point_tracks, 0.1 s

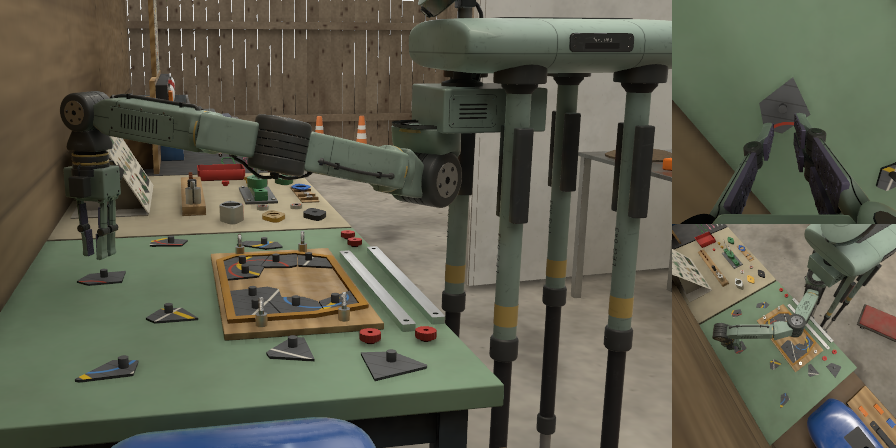R -437 41 1426, 0 97 23, 95 7 -31, 25. Base. Camera 428, 0 -97 -22
0: (91.4, 180.7, 1.399)
1: (85.5, 244.5, 1.433)
2: (106.7, 246.5, 1.419)
base: (0.000, 0.000, 0.000)

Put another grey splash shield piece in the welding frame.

0: (92.0, 180.9, 1.399)
1: (85.6, 244.6, 1.433)
2: (106.8, 246.8, 1.419)
